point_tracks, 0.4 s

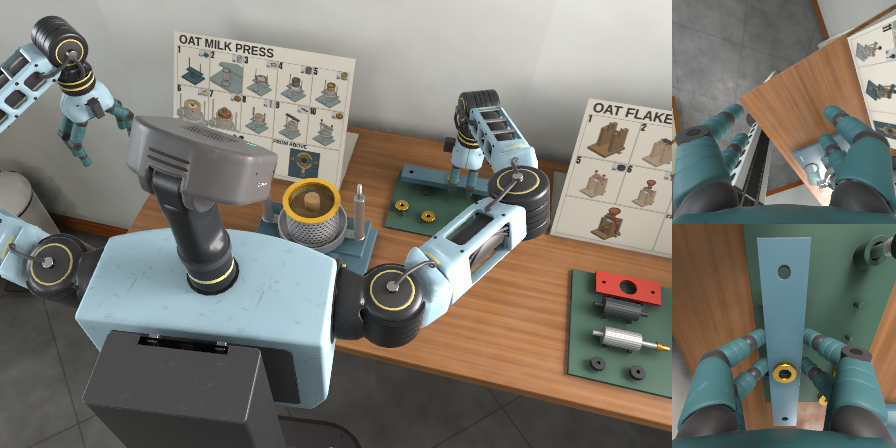R 282 -94 1355, 2 60 80, -26 77 -58, 30, tips 19 -23 130, 19 24 131, -19 24 131, -19 -23 131. L -440 -157 1146, 1 60 80, 71 -57 42, 84, tips 18 50 131, 19 -50 131, -19 -50 131, -19 50 131. Base. Camera 1083, -2 -60 -80
0: (469.5, 143.1, 1.260)
1: (462.6, 172.8, 1.370)
2: (459.3, 189.2, 1.341)
3: (0.019, -0.023, 0.130)
4: (0.019, 0.024, 0.131)
5: (-0.019, 0.024, 0.131)
6: (-0.019, -0.023, 0.131)
10: (80.9, 90.8, 1.050)
11: (126.3, 126.4, 1.168)
12: (78.7, 154.2, 1.125)
13: (0.018, 0.050, 0.131)
14: (0.019, -0.050, 0.131)
15: (-0.019, -0.050, 0.131)
16: (-0.019, 0.050, 0.131)
base: (0.000, 0.000, 0.000)

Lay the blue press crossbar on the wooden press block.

0: (432.6, 129.3, 1.181)
1: (427.7, 164.6, 1.287)
2: (424.7, 176.7, 1.266)
3: (0.019, -0.010, 0.126)
4: (0.019, 0.003, 0.123)
5: (-0.019, 0.002, 0.123)
6: (-0.019, -0.002, 0.123)
10: (80.4, 91.1, 1.050)
11: (126.0, 126.6, 1.167)
12: (78.4, 154.5, 1.124)
14: (0.019, -0.050, 0.132)
